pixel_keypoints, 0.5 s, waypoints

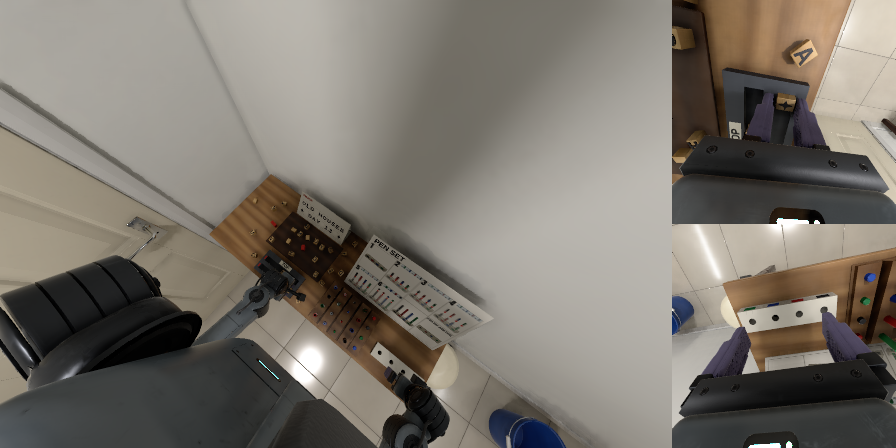R 207 498 699, 0 36 93, -80 -56 22, 94. L -196 262 908, 0 36 93, -61 74 -28, 29. Base. Head 37 69. Camera 970, 0 -36 -93

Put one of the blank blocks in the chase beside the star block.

R577757500 L444554490445567495457559487 B500500500 E500500
